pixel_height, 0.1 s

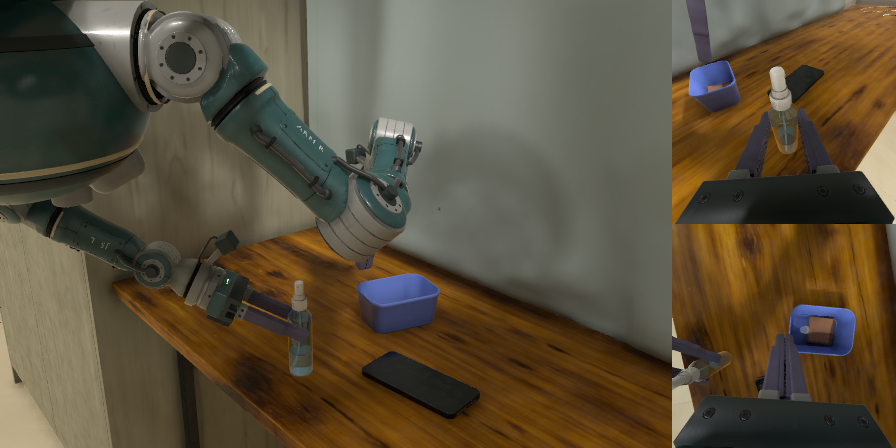R 44 412 970, -14 93 34, 92 0 40, 0. L -53 471 860, 90 44 -2, -2 0 -100, 35. Camera 546, 0 34 94, 100 0 0

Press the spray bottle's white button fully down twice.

R341252164502481502499 L301326075500500500490
